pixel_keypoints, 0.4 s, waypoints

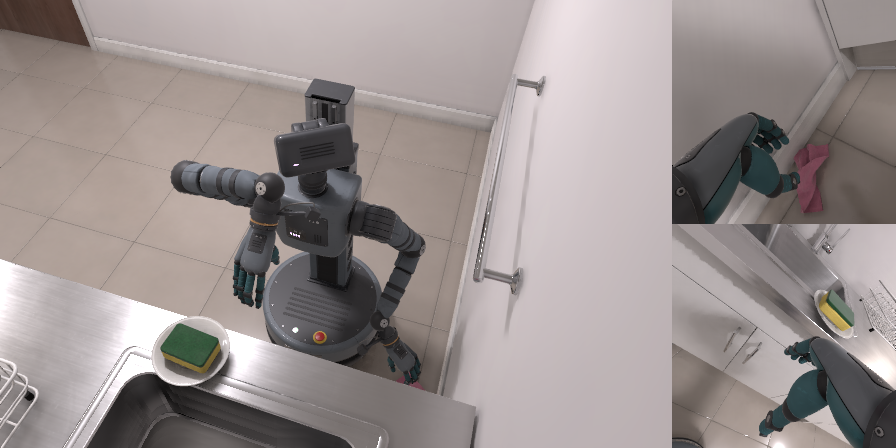R -156 128 1151, 0 63 78, -31 74 -60, 96, tips 15 -12 123, 21 106 124, 4 106 125, -13 107 122, -28 104 102. L 210 495 1688, 6 68 73, -70 -50 52, 44, tips 15 -17 124, 21 -76 125, 4 -77 125, -13 -77 122, -28 -78 109. Camera 1856, 0 -63 -77

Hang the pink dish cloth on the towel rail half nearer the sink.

R424536500440554500419616500 L565697503554713504571735502t500501500r500500500l500500500
